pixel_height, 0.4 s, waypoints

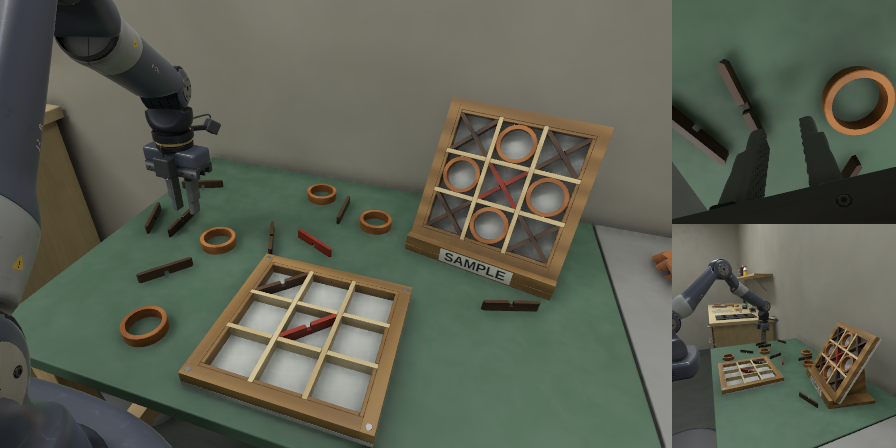R -281 441 694, -1 100 -4, 94 -1 -35, 28. Base. Camera 506, 1 57 82, 100 -2 0

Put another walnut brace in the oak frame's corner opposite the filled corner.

R177200057504491499500 B500500500
